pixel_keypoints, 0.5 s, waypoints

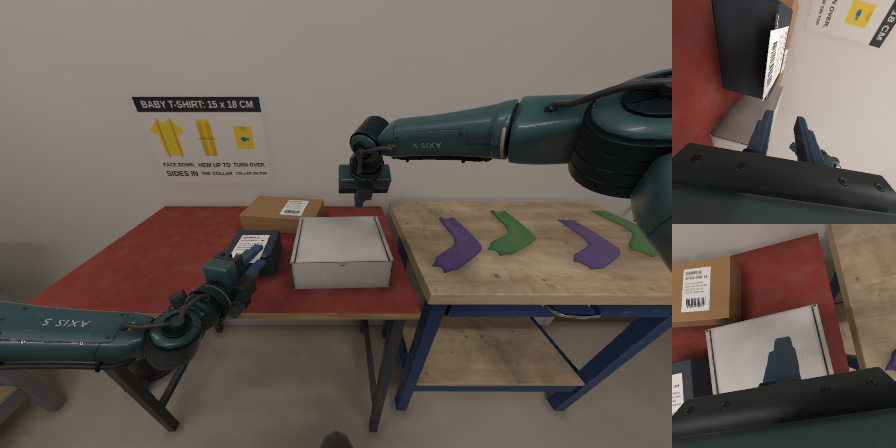R 60 -57 585, -1 45 89, 100 -1 2, 0. L -173 72 494, 24 -42 88, 1 -90 -43, 29. Base. Head 0 32. Camera 429, 0 -85 -52

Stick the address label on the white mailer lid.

R528421500516466500527466500 L370630464398557490401582480 E501501
